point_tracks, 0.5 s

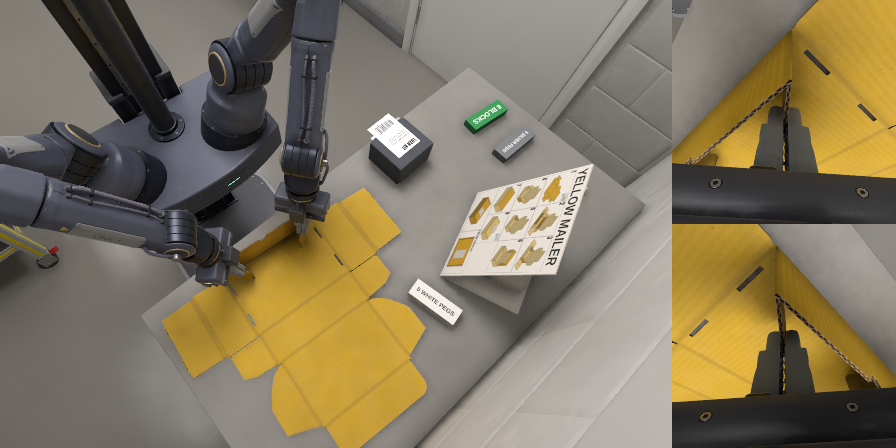R -216 103 925, 28 38 88, 3 -92 38, 2. L -77 10 968, -6 60 80, 97 24 -10, 2. Base. Camera 964, 0 -39 -92
0: (207.7, 252.4, 0.819)
1: (236.9, 274.2, 0.921)
2: (238.0, 264.7, 0.930)
10: (301.5, 193.4, 0.872)
11: (306.1, 228.5, 0.967)
12: (297.1, 226.2, 0.969)
base: (0.000, 0.000, 0.000)

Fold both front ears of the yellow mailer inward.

0: (203.7, 259.0, 0.815)
1: (213.3, 296.6, 0.903)
2: (240.6, 275.3, 0.922)
10: (308.4, 191.6, 0.870)
11: (329.8, 218.4, 0.973)
12: (306.8, 231.3, 0.961)
